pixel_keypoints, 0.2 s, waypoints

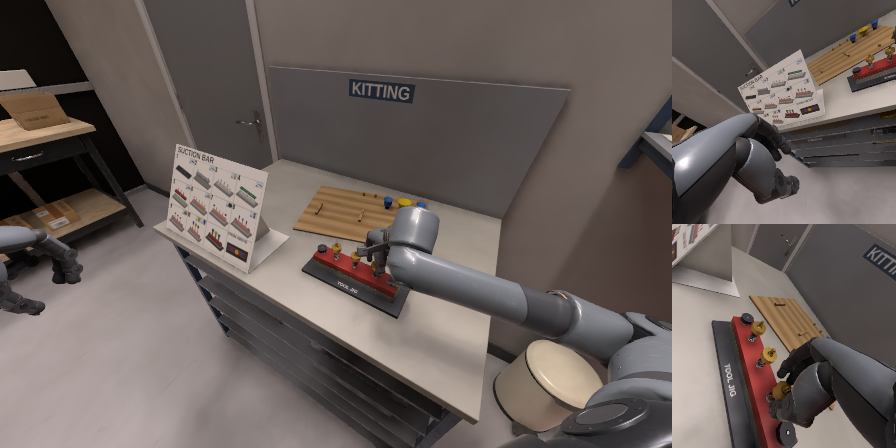R 101 101 612, 0 78 62, -15 -61 78, 33, tips 17 22 124, 26 71 125, 6 71 125, -13 40 67. L -404 92 341, 0 78 62, 0 62 -78, 32, tips 17 -22 124, 26 -71 124, 6 -71 124, -13 -40 67. Base. Head -17 38. Camera 1412, 0 -78 -62

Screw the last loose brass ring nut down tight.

R544503499547570499532548498t500499500i500500500m500501500r500500500 L140495503195623495233572506t500500500i500500500m500499500r500500499
